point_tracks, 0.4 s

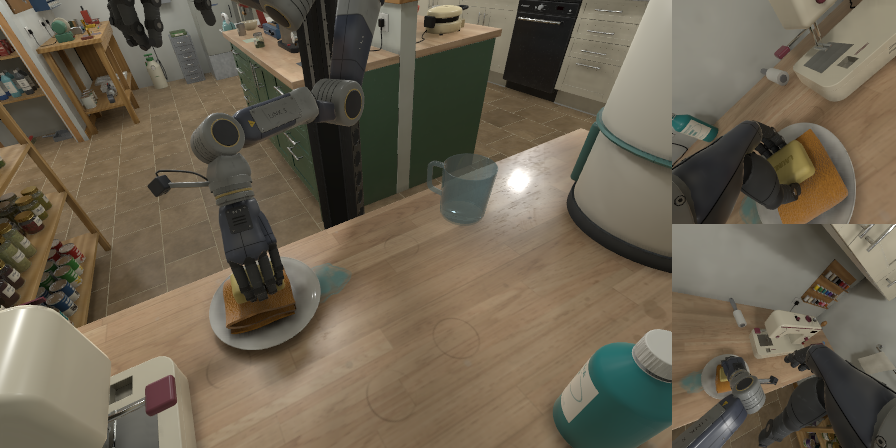R -201 -260 429, 10 75 65, -33 64 -69, 96, tips 15 -12 123, 21 106 124, 4 106 125, -13 107 122, -28 104 102. L -143 96 561, 10 76 64, -33 -58 74, 49, tips 15 -15 124, 21 -79 125, 4 -79 125, -12 -79 122, -27 -78 109. Camera 487, -10 -75 -65
0: (135.7, -104.1, 0.351)
1: (207.6, 15.4, 0.469)
2: (149.3, 35.3, 0.389)
3: (0.015, -0.012, 0.123)
4: (0.021, 0.106, 0.124)
5: (0.004, 0.106, 0.125)
6: (-0.013, 0.107, 0.122)
7: (-0.028, 0.104, 0.102)
10: (230.4, 226.3, 0.483)
11: (248.7, 265.4, 0.586)
12: (254.6, 294.3, 0.535)
13: (0.015, -0.015, 0.124)
14: (0.021, -0.079, 0.125)
15: (0.004, -0.079, 0.125)
16: (-0.012, -0.079, 0.122)
17: (-0.027, -0.078, 0.109)

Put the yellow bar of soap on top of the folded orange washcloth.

0: (135.9, -104.2, 0.351)
1: (207.7, 15.4, 0.469)
2: (149.4, 35.1, 0.389)
10: (233.5, 235.0, 0.494)
11: (251.6, 274.6, 0.591)
12: (256.4, 297.3, 0.551)
13: (0.015, -0.041, 0.118)
14: (0.020, -0.066, 0.123)
15: (0.004, -0.071, 0.124)
16: (-0.012, -0.076, 0.121)
17: (-0.027, -0.077, 0.109)
